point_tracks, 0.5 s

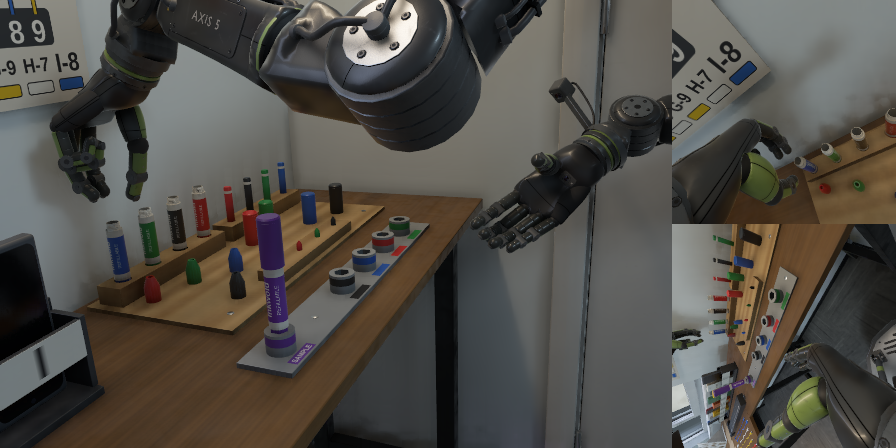R 213 -36 769, -68 19 -71, -44 67 60, 96, tips 15 -12 123, 21 106 124, 4 106 125, -13 107 122, -28 104 102. L -249 -40 706, 6 95 30, 95 4 -31, 31, tips 15 -25 124, 24 -70 125, 6 -71 125, -10 -40 66, -21 -39 59. Camera 1045, -6 -95 -30
0: (549.7, 180.1, 0.855)
1: (537.8, 159.9, 0.735)
2: (480.3, 225.4, 0.804)
3: (0.015, -0.012, 0.123)
4: (0.021, 0.106, 0.124)
5: (0.004, 0.106, 0.125)
6: (-0.013, 0.107, 0.122)
7: (-0.028, 0.104, 0.102)
10: (95.2, 79.1, 0.670)
11: (133.2, 187.9, 0.698)
12: (95.7, 187.0, 0.714)
13: (0.015, -0.025, 0.124)
14: (0.024, -0.070, 0.125)
15: (0.006, -0.071, 0.125)
16: (-0.010, -0.040, 0.066)
17: (-0.021, -0.039, 0.059)

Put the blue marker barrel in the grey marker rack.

0: (549.7, 180.1, 0.855)
1: (537.8, 160.0, 0.735)
2: (480.2, 225.4, 0.804)
10: (91.8, 87.8, 0.678)
11: (132.7, 194.0, 0.710)
12: (88.9, 194.9, 0.719)
13: (0.015, -0.022, 0.124)
14: (0.024, -0.072, 0.125)
16: (-0.010, -0.041, 0.066)
